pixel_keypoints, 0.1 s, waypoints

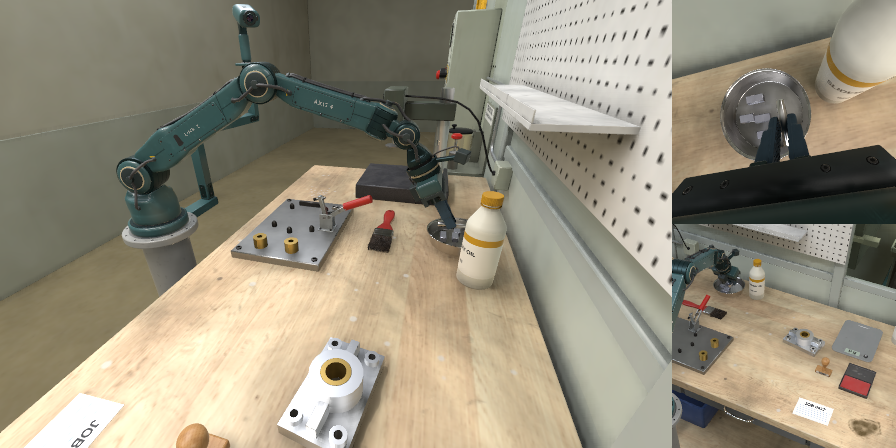R 258 -7 713, 51 82 27, -29 46 -84, 11. Camera 413, -2 -88 -47

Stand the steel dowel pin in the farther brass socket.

R588421498611487491611492504
